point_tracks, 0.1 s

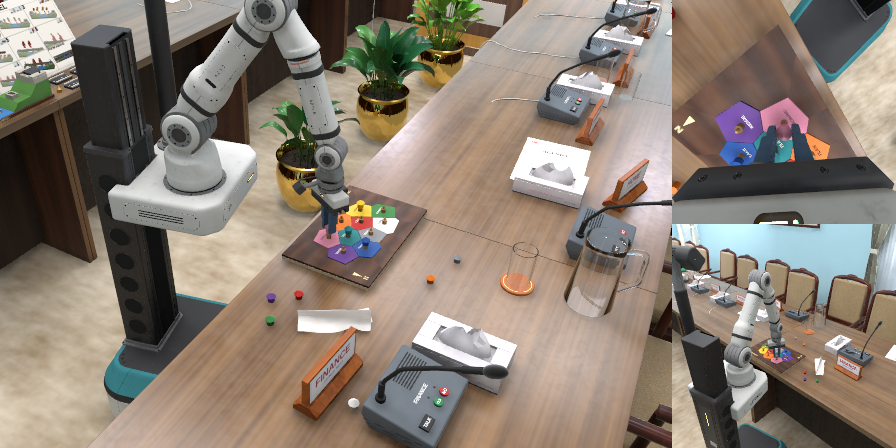R -18 5 1754, -3 80 60, -53 -52 67, 21. Base. Camera 1105, 3 -80 -59
0: (329.2, 186.9, 1.683)
1: (332.2, 229.1, 1.741)
2: (324.1, 221.0, 1.768)
base: (0.000, 0.000, 0.000)

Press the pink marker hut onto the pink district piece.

0: (329.2, 189.3, 1.687)
1: (330.1, 229.2, 1.752)
2: (326.0, 225.2, 1.765)
base: (0.000, 0.000, 0.001)
